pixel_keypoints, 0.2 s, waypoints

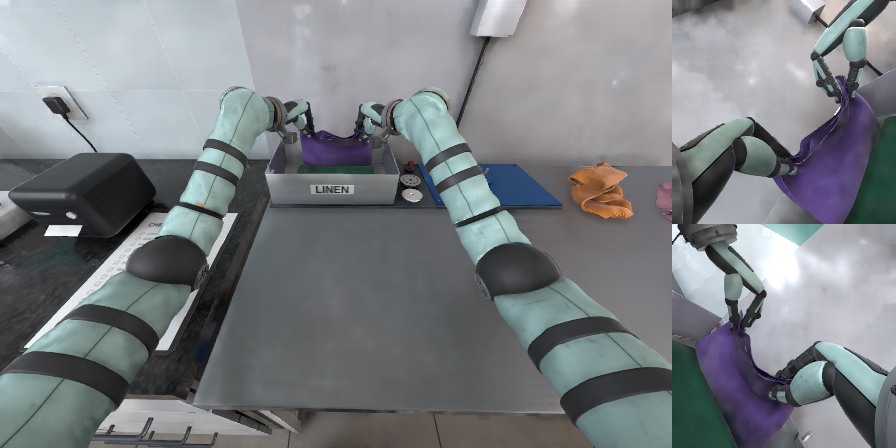R 59 -226 562, -25 26 93, -39 -91 15, 0, tips 13 31 105, 19 43 106, 4 43 106. L -66 -239 576, 28 27 92, -41 90 -14, 0, tips 11 -33 106, 14 -45 106, 4 -44 106. Base. Head 1 27. Camera 352, -1 -73 -69

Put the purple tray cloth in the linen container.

R542317507524379503521370504t502523491i497486494m500493496 L452315501471376498475366500t503476490i502515494m500509495 B500500500 E501500
